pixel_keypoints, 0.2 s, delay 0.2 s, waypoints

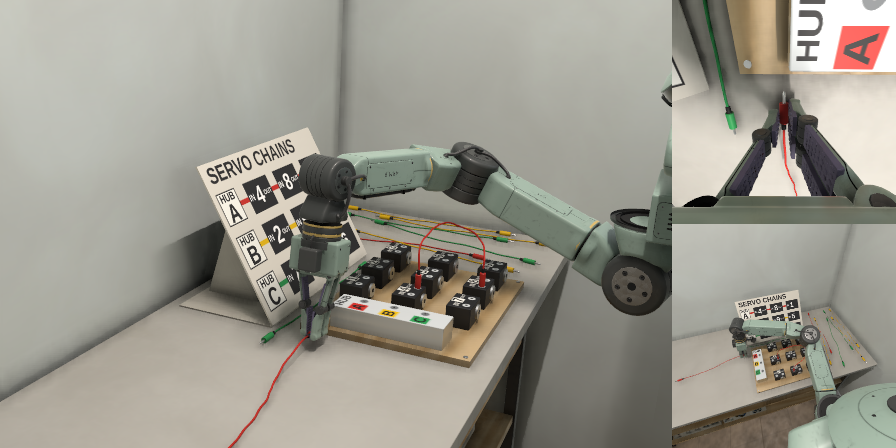R -38 167 1348, -10 98 17, 91 16 -39, 10. Base. Camera 604, 3 -95 -30

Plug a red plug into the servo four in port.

R474542528457644518470649520 B500500500
